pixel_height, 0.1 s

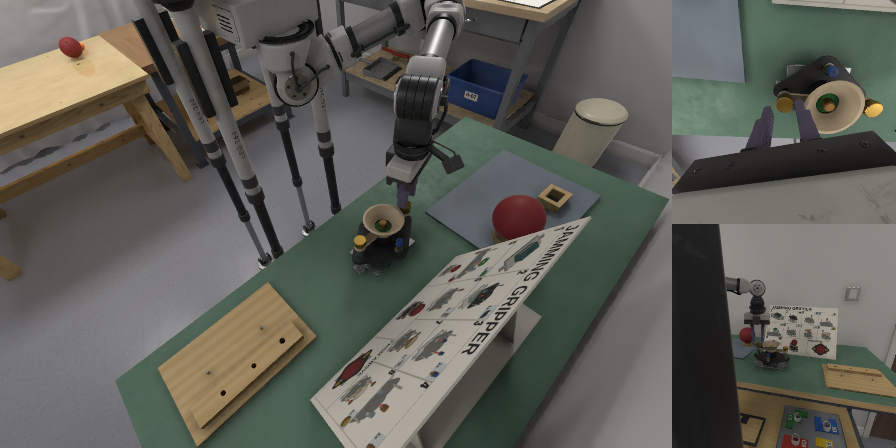R 105 494 471, 0 100 0, -53 0 -85, 31. Base. Camera 618, -7 77 63, 100 9 0

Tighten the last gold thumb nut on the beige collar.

R406195125500439500500 B500500500
